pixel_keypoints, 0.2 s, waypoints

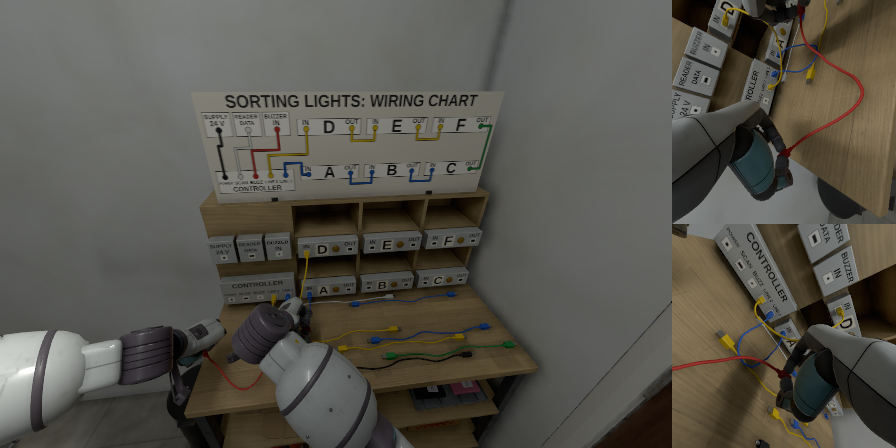R -76 305 697, 46 69 56, -13 -57 81, 0, tips 24 47 133, 26 76 135, 9 55 83. L -368 351 678, -42 66 63, -50 41 -76, 0, tips 24 -43 133, 27 -71 135, 9 -55 79. Base. Head 0 29. Camera 695, 0 -88 -48

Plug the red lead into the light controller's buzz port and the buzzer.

R448625495472664489473650498t500501500i500499500m500500501 L373658508367686511377675518t501494498i501506497m500500501 B500500500
